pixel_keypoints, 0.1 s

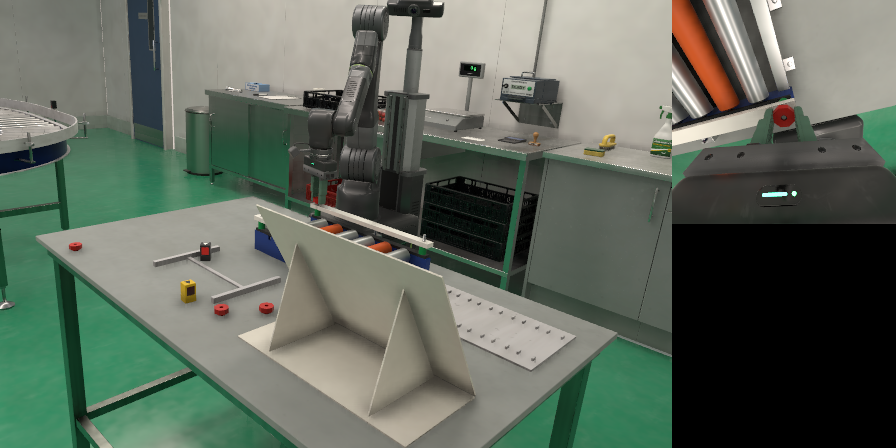R -52 -76 1678, -6 95 31, -56 -29 78, 29. Base. Camera 569, 6 -95 -31

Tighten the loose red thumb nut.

R483400500482463500481457500
